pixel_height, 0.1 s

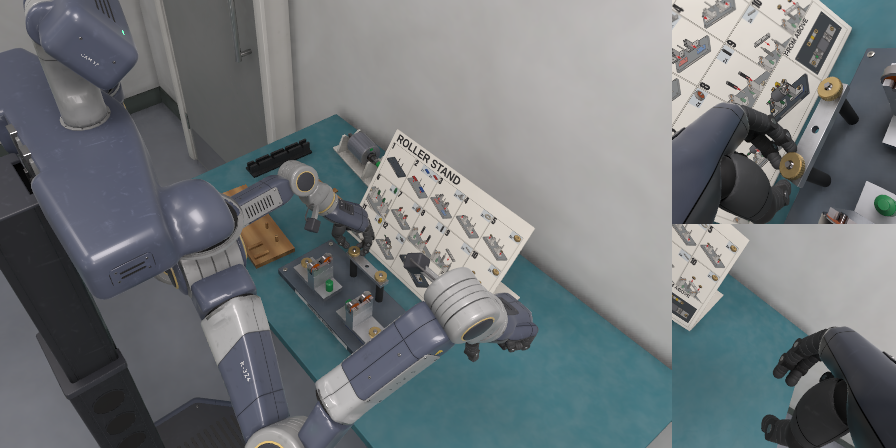R 225 762 494, 0 100 0, 79 0 61, 37, tips 15 21 124, 24 73 125, 6 73 125, -10 40 66, -22 39 60. L 36 1019 921, 1 100 1, -100 1 -4, 17, tips 5 -36 121, 26 -72 126, 5 -65 125, -10 -43 56, -22 -41 51. Base. Camera 1130, 0 71 70, 100 0 0

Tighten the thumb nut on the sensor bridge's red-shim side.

R485344368500500500501t500500500i500500500m501499500r500500500l500500500 L351249112499501500517t506512503i498496499m501492500r500502504l501502504 B500500500
